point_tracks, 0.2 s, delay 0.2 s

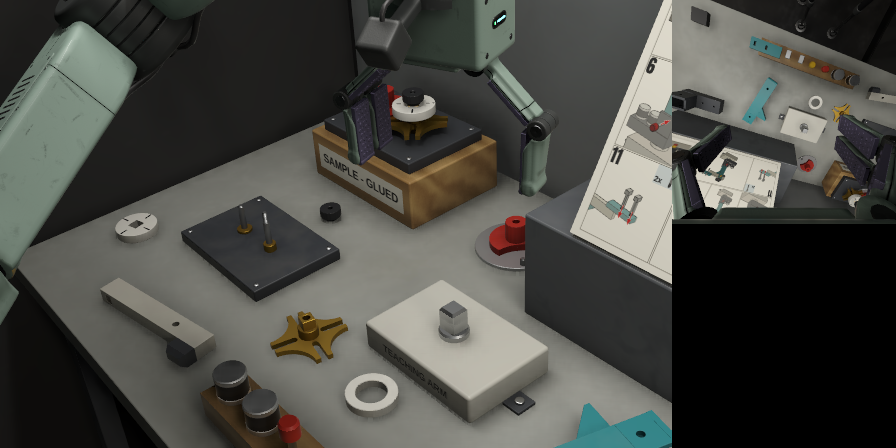R 81 -39 684, 10 84 54, -82 -24 52, 120. Base. Camera 664, -10 -83 -54
0: (440.1, 11.0, 0.619)
1: (536.0, 190.3, 0.647)
2: (366.4, 149.7, 0.721)
base: (0.000, 0.000, 0.000)

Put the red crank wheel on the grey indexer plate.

0: (438.9, 10.8, 0.617)
1: (535.4, 190.3, 0.646)
2: (365.4, 149.6, 0.719)
base: (0.013, 0.000, 0.000)
